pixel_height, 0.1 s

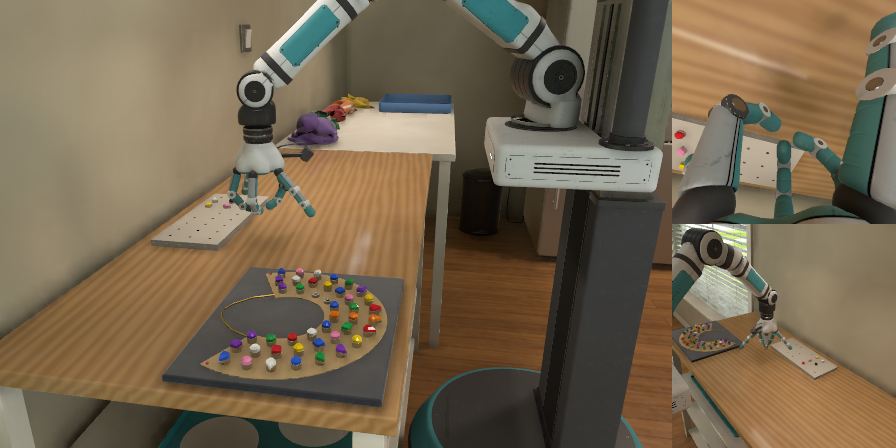R -157 376 1117, 1 100 -1, -72 0 -69, 22, tips 0 -19 133, 113 -37 129, 11 15 133, -11 15 132, -113 -37 129. Base. Camera 444, 0 34 94, 100 1 0

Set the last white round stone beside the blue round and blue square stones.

R248203067501515500499t500500500i500500500m500500500r501499500l500500500 B500500500
